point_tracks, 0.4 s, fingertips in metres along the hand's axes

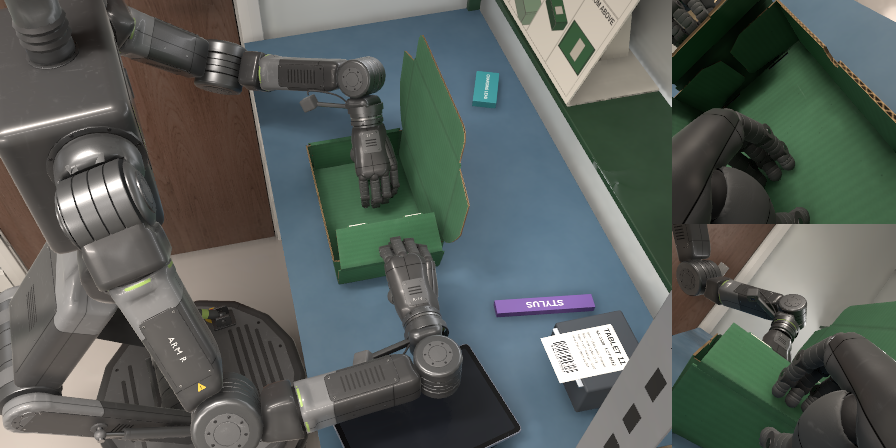R 90 70 1164, -12 -18 98, -16 -97 -20, 26, tips 15 26 124, 21 68 125, 4 67 125, -13 68 122, -28 71 109. L 58 -61 1347, 5 62 78, -17 -77 62, 33, tips 15 -23 125, 21 -71 125, 4 -70 125, -12 -70 121, -27 -72 109. Base. Camera 1036, -4 -62 -78
0: (404.6, 284.2, 1.047)
1: (390.8, 278.5, 1.169)
2: (386.8, 251.8, 1.160)
3 thumb: (0.015, 0.026, 0.124)
4 index: (0.021, 0.068, 0.125)
5 middle: (0.004, 0.067, 0.125)
6 ring: (-0.013, 0.068, 0.122)
7 little: (-0.028, 0.071, 0.109)
10: (364.2, 147.2, 1.253)
11: (362.4, 181.1, 1.363)
12: (367.8, 201.4, 1.331)
13 thumb: (0.015, -0.023, 0.125)
14 index: (0.021, -0.071, 0.125)
15 middle: (0.004, -0.070, 0.125)
16 ring: (-0.012, -0.070, 0.121)
17 little: (-0.027, -0.072, 0.109)
base: (0.000, 0.000, 0.000)

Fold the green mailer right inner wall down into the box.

0: (404.1, 262.3, 1.072)
1: (390.9, 262.1, 1.193)
2: (386.9, 235.5, 1.186)
4 index: (0.021, 0.068, 0.126)
5 middle: (0.003, 0.068, 0.125)
6 ring: (-0.013, 0.067, 0.122)
7 little: (-0.027, 0.071, 0.109)
10: (363.6, 149.2, 1.260)
11: (361.5, 182.6, 1.370)
12: (366.8, 202.9, 1.338)
13 thumb: (0.014, -0.021, 0.125)
14 index: (0.022, -0.070, 0.126)
17 little: (-0.028, -0.072, 0.109)
